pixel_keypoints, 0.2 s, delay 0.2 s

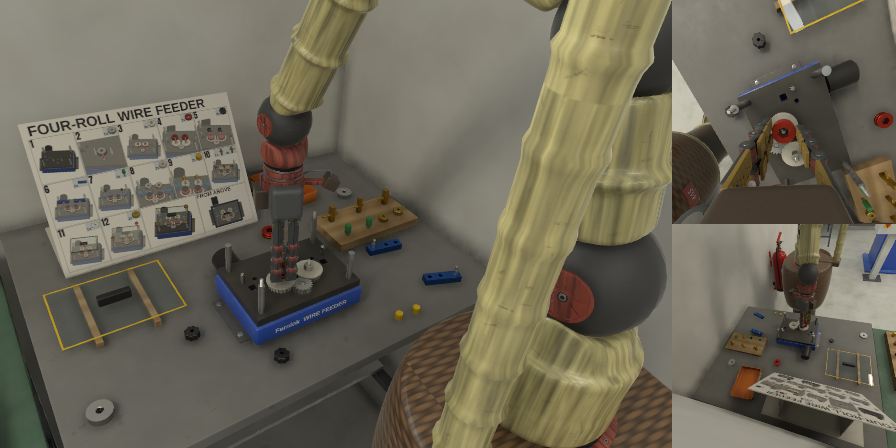R -99 69 962, -8 82 57, -26 -57 78, 37. Base. Camera 726, 8 -82 -57

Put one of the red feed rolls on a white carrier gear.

R446479505446573508442548501 B500500500
